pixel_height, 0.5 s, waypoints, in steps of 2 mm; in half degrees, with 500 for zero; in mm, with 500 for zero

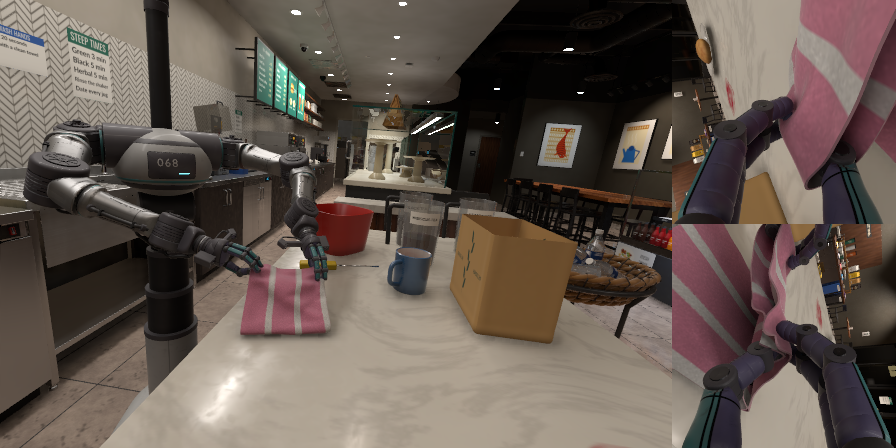R -133 218 541, 95 29 -12, 25 -93 -28, 0, tips 0 -5 97, 8 1 97, -8 1 98. L -12 232 556, 33 52 -79, -19 85 48, 0, tips 0 2 98, 8 0 97, -8 -1 97. Camera 1176, 2 22 97, 100 -8 0

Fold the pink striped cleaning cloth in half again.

R253277462483490496500t500518489i500486492m500484490 L316282459506505502500t500480487i500515492m500513492
